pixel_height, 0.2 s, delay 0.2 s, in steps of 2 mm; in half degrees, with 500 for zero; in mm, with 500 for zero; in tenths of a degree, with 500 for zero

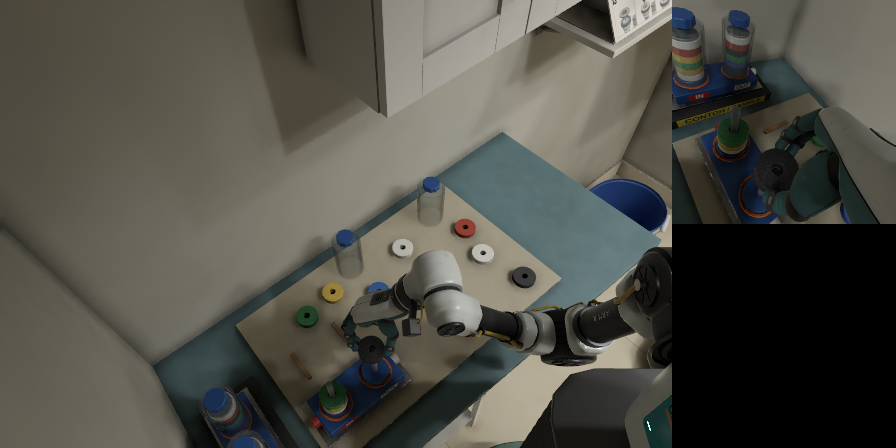R -43 930 402, -10 95 -29, -95 0 30, 43, tips 14 16 124, 23 74 125, 6 74 125, -10 43 55, -22 42 51. Base. Camera 1965, -9 80 60, 99 12 0

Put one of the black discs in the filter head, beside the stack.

R372360479498500501485t501515498i499493499m500494499r500500500l501499501 B500500500
